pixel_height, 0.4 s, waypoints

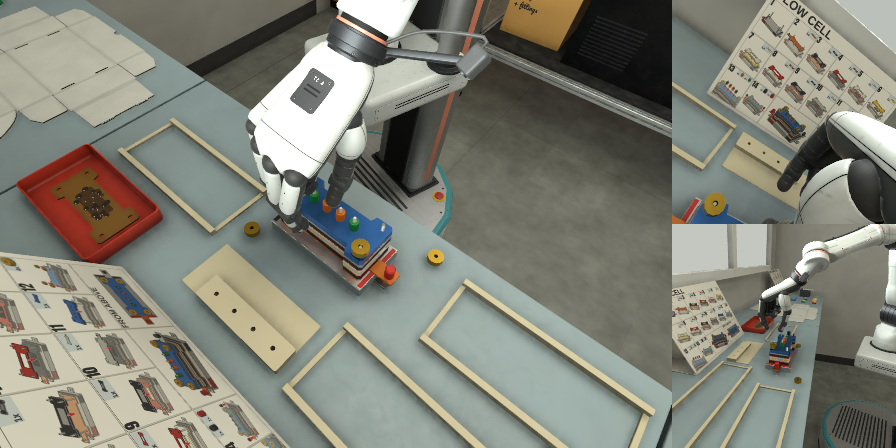R -16 417 319, 0 100 1, -71 1 -70, 19, tips 22 38 176, 22 95 178, 9 61 105, -14 57 94, -30 56 84. Base. Camera 561, 2 82 58, 100 -2 0

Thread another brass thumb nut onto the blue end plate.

R269190137499443499499t499501500i500499500m500500500r500500500l500500500 B500500500
